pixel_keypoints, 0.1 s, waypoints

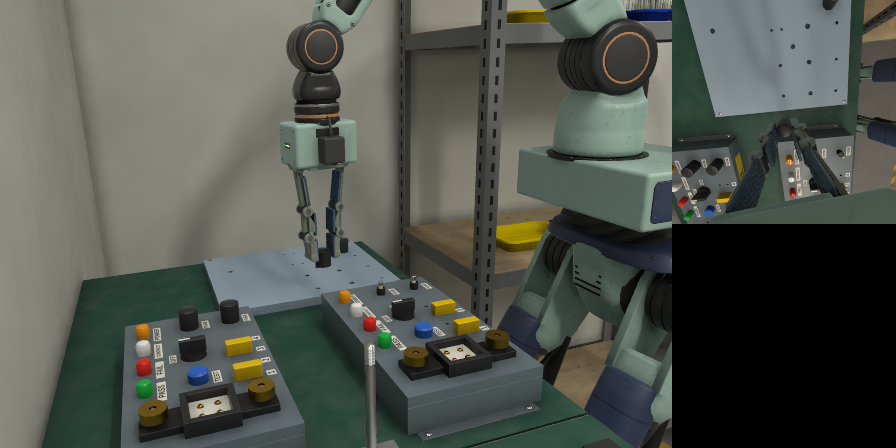R -20 30 835, 3 96 28, 88 -16 45, 23. Base. Camera 348, -3 -96 -28

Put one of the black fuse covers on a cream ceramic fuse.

R516399450516527453521521452 B500500500
